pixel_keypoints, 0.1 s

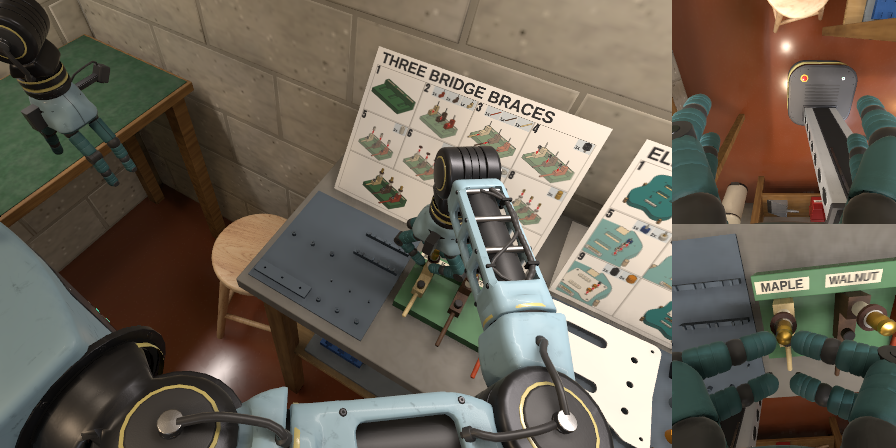R 160 64 712, -2 59 81, 80 50 -34, 9, tips 19 -13 109, 19 13 109, -19 12 108, -19 -12 109. L -404 -113 695, -2 59 81, 86 43 -29, 112, tips 19 66 131, 19 -66 131, -19 -66 131, -19 66 131. Base. Camera 1553, 2 -59 -81

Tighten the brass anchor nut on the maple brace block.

R616495496588557490609558503t500500500i500500500m500500500r500500500 L220307500285421500231375500 B500500500
